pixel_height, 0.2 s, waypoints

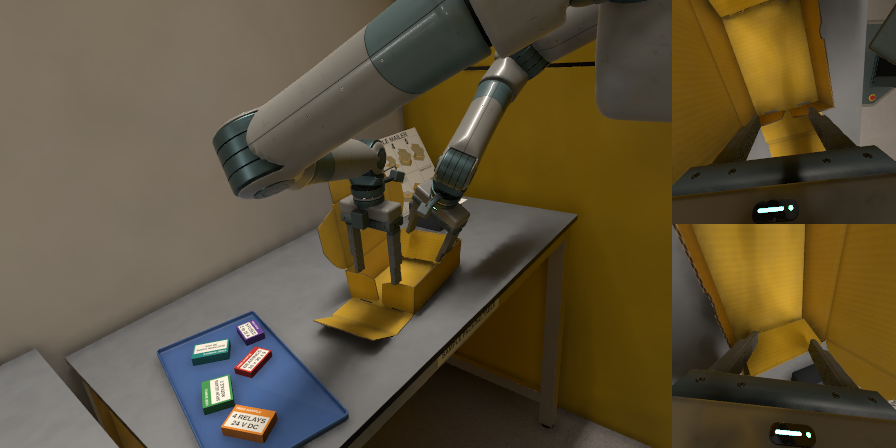R 163 517 1070, -19 85 50, -56 -51 65, 94. L 31 498 910, 2 100 3, 73 1 -68, 90. Base. Camera 584, -5 38 92, 99 12 0

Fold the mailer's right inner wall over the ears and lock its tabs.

R425244057499499499501 L377282063497500501501 B500500500
